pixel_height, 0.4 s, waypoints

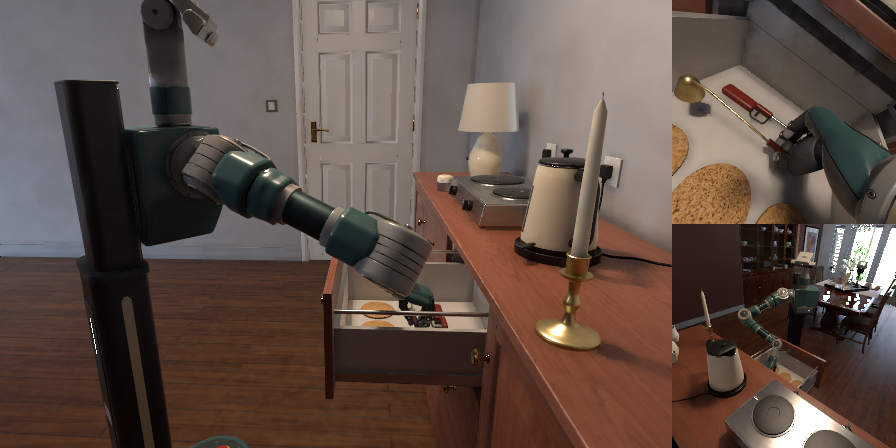R 197 533 971, 8 98 16, 99 -9 6, 7, tips 15 34 124, 21 57 126, 4 56 125, -12 54 121, -27 53 109. Camera 590, 0 27 96, 100 1 0

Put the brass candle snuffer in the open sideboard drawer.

R415330025500499500493t499512496i500492497m500499500r500499499l500500500
